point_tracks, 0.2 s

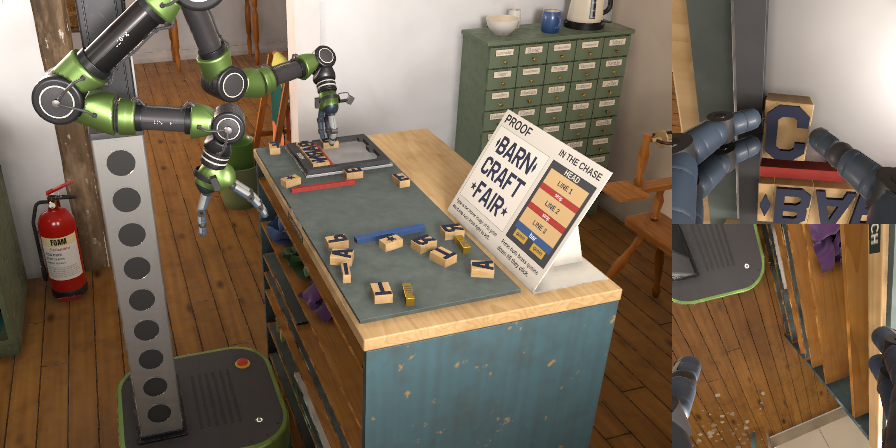R -239 -9 1697, 27 83 49, 95 -32 2, 126, tips 0 -75 146, 12 74 147, -12 74 147. L -23 -268 2288, 1 88 47, 31 44 -84, 36, tips 0 28 144, 12 -26 146, -12 -25 146. Base. Camera 876, -1 -89 -47
0: (213.2, 174.2, 1.639)
1: (201.4, 229.3, 1.696)
2: (261.6, 208.8, 1.699)
3: (0.000, -0.075, 0.146)
4: (0.012, 0.074, 0.147)
5: (-0.012, 0.074, 0.147)
10: (327.3, 99.7, 2.232)
11: (330.5, 140.0, 2.264)
12: (325.0, 133.8, 2.312)
13: (0.000, 0.028, 0.144)
14: (0.012, -0.026, 0.146)
15: (-0.012, -0.025, 0.146)
base: (0.000, 0.000, 0.000)

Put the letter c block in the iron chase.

0: (213.2, 174.2, 1.639)
1: (201.5, 229.2, 1.696)
2: (261.6, 208.8, 1.699)
10: (327.1, 97.6, 2.230)
11: (330.3, 138.0, 2.262)
12: (324.7, 131.8, 2.310)
13: (0.000, 0.028, 0.145)
14: (0.012, -0.027, 0.146)
15: (-0.012, -0.027, 0.146)
